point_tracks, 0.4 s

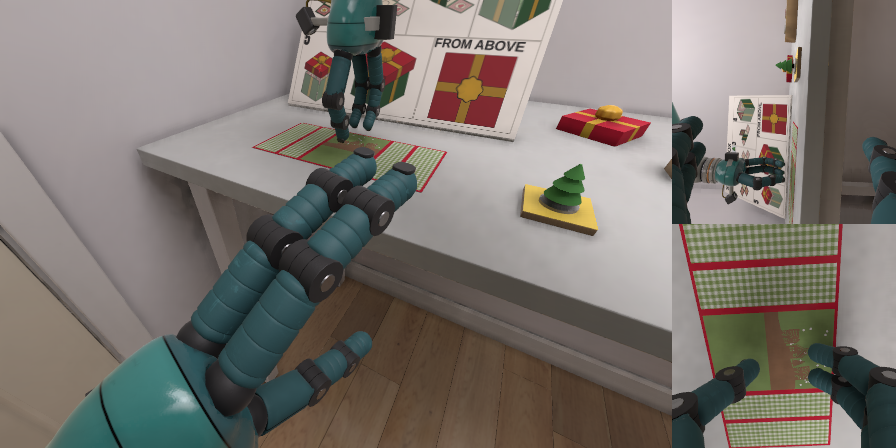R 23 -141 399, 0 79 62, 50 -53 68, 40, tips 0 -29 145, 12 28 147, -12 28 147. L 15 39 175, 71 -44 55, 0 79 62, 126, tips 0 75 145, 12 -74 147, -12 -74 147. Base. Head 8 38. Camera 168, 0 -79 -62
0: (355.3, 17.3, 0.325)
1: (341.5, 129.1, 0.378)
2: (360.9, 116.7, 0.419)
3: (0.000, -0.029, 0.145)
4: (0.012, 0.028, 0.147)
5: (-0.012, 0.028, 0.147)
10: (153.5, 459.1, 0.109)
11: (354.7, 346.3, 0.220)
12: (367.9, 181.8, 0.130)
13: (0.000, 0.075, 0.145)
14: (0.012, -0.074, 0.147)
15: (-0.012, -0.074, 0.147)
base: (0.000, 0.000, 0.000)
head: (0.138, 0.663)

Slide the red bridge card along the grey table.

0: (355.0, 32.4, 0.334)
1: (341.5, 139.5, 0.387)
2: (360.6, 126.2, 0.428)
4: (0.012, 0.028, 0.146)
5: (-0.012, 0.028, 0.146)
10: (153.4, 459.6, 0.109)
11: (354.6, 346.3, 0.221)
12: (367.2, 181.8, 0.130)
head: (0.135, 0.662)
